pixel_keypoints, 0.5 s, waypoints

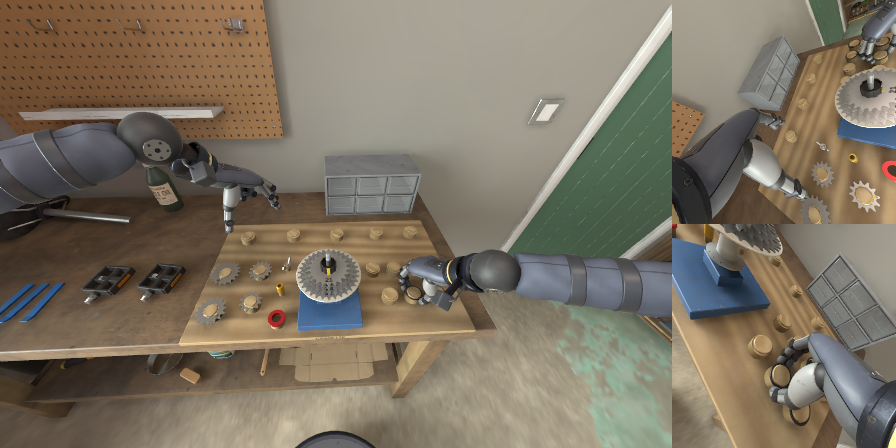R 197 172 571, -1 74 67, -55 -56 62, 37, tips 15 19 125, 24 71 126, 6 72 126, -10 41 63, -21 39 57. L -184 -20 504, 0 75 66, -67 49 -56, 96, tips 15 12 123, 24 -105 124, 6 -107 125, -10 -40 66, -21 -39 59. Base. Camera 543, 0 -75 -66

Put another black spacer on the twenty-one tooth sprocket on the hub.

R591548480584604491571585476t500503500i499499500m500498499r500500500l500500500 L402412502393505500438468500t500500500i500500500m500501501r500500501l501500500 B500500500
